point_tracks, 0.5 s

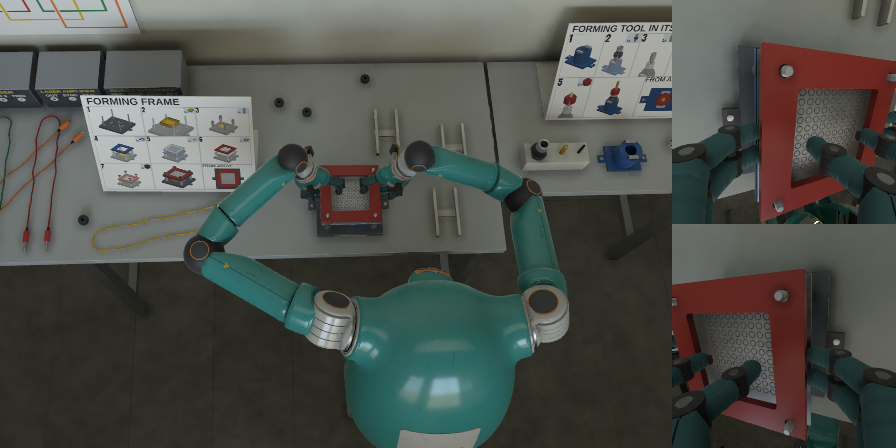R 101 -86 1816, -41 32 86, 91 10 40, 40, tips 0 -29 146, 12 28 146, -12 28 146. L -23 -82 1811, 34 30 89, 94 -15 -31, 38, tips 0 29 145, 12 -26 146, -12 -26 146. Base. Camera 1784, 4 -33 -94
0: (395.0, 173.4, 1.714)
1: (363.0, 189.2, 1.804)
2: (383.2, 191.8, 1.828)
3: (0.000, -0.029, 0.146)
4: (0.012, 0.028, 0.146)
5: (-0.012, 0.028, 0.146)
10: (309.6, 175.5, 1.703)
11: (336.8, 190.0, 1.802)
12: (316.2, 193.5, 1.820)
13: (0.000, 0.029, 0.145)
14: (0.012, -0.026, 0.146)
15: (-0.012, -0.026, 0.146)
base: (0.000, 0.000, 0.000)

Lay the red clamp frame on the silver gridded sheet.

0: (396.1, 174.2, 1.719)
1: (364.3, 190.0, 1.810)
2: (384.1, 192.6, 1.834)
5: (-0.012, 0.027, 0.147)
10: (307.8, 176.4, 1.709)
11: (335.1, 190.8, 1.807)
12: (314.2, 194.4, 1.825)
14: (0.012, -0.027, 0.146)
15: (-0.012, -0.027, 0.147)
